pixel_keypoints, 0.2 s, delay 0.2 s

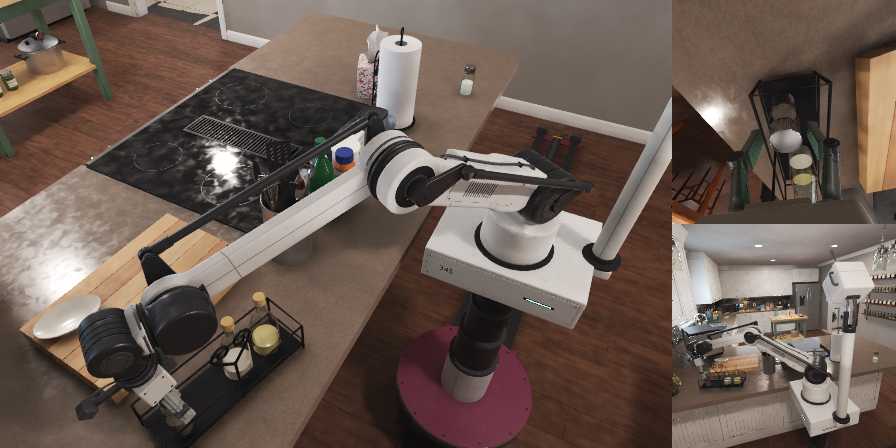R -294 324 896, 12 62 77, -74 -46 48, 65. Camera 1882, 0 -72 -69

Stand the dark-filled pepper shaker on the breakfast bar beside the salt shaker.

R312726500346775511332752489
